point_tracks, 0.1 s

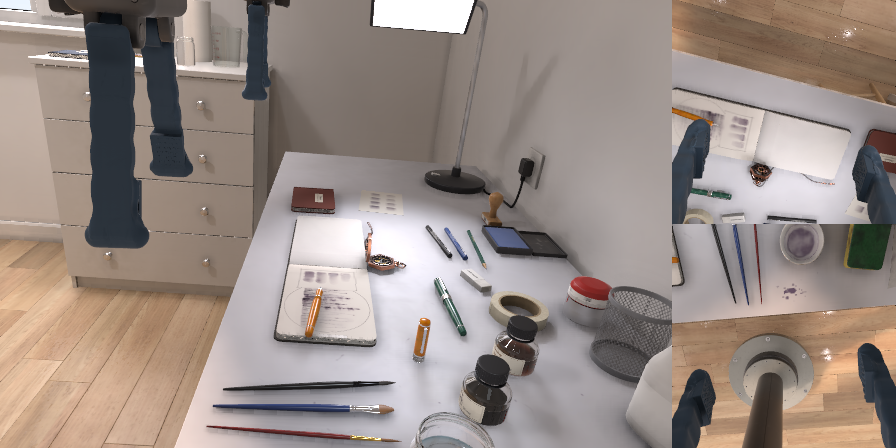R -136 -25 345, -8 92 39, 8 40 -91, 124. L -122 -216 738, -8 92 39, -9 -40 91, 124. Camera 400, 8 -92 -39
0: (133.6, 8.7, 0.298)
1: (171.0, 161.3, 0.411)
2: (114.4, 229.8, 0.279)
10: (258.0, -0.6, 0.691)
11: (259.6, 78.8, 0.803)
12: (253.6, 91.1, 0.672)

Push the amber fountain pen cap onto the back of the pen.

0: (136.0, 10.6, 0.299)
1: (173.2, 162.0, 0.412)
2: (118.1, 230.9, 0.281)
10: (258.2, 0.2, 0.691)
11: (259.5, 79.5, 0.803)
12: (254.0, 91.9, 0.672)
